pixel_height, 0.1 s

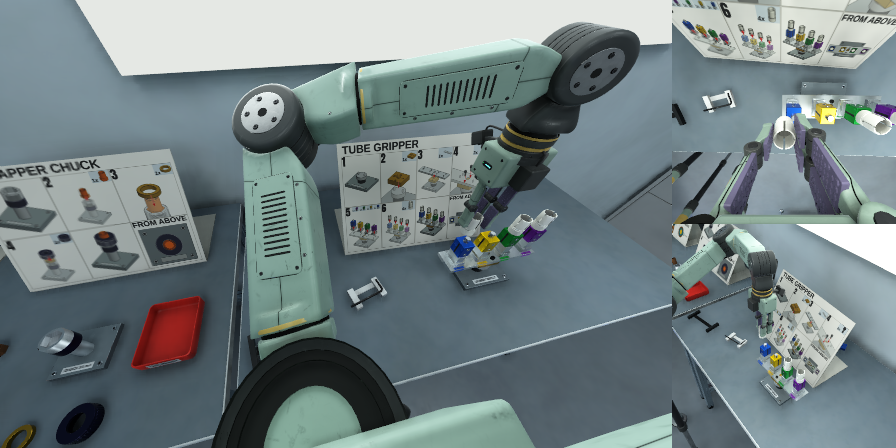R 269 313 302, -1 100 -1, 97 1 24, 25. Base. Head -12 48. Camera 542, 0 74 67, 100 0 0

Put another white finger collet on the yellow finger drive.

R492213228501501499475 B500500500 E500500
